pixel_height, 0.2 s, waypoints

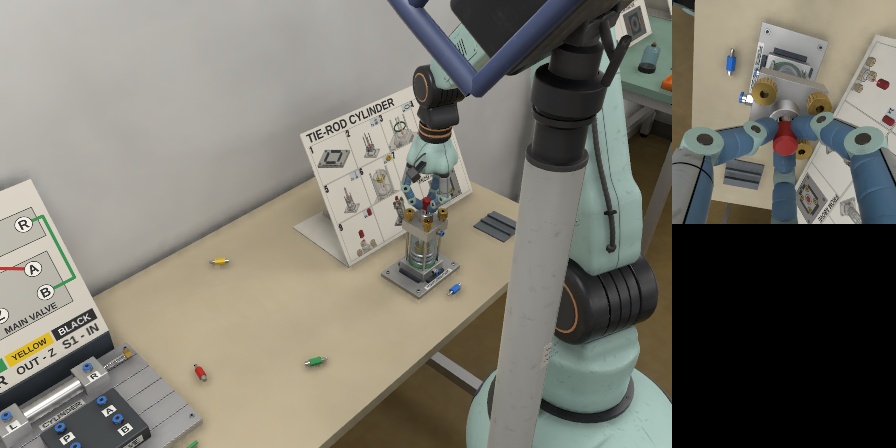R 176 735 1029, 0 100 0, -51 0 86, 11, tips 0 -13 146, 14 7 146, -10 7 146. Base. Camera 916, 0 61 79, 100 0 0

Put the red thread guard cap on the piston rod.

R427203179500500500502t500498500i502502500m498501500 B500500500
